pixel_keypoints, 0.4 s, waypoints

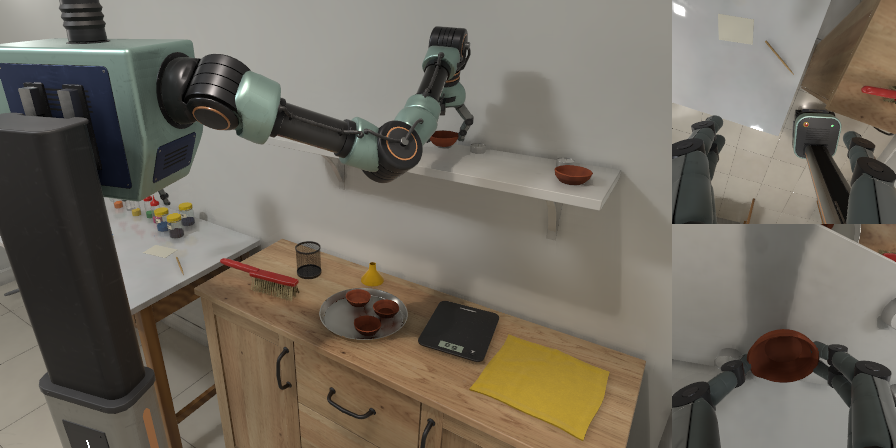R 268 -222 1219, 11 70 70, -96 -9 25, 62, tips 0 -42 145, 12 36 147, -12 38 147. L -588 -80 1517, 2 91 42, 94 12 -31, 126, tips 0 75 145, 12 -74 147, -12 -74 147. Base. Camera 834, -2 -90 -43

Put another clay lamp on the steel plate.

R549291450566363446537361449t500510499i500491499m500491499 L303405501330464501292456501 B500500500
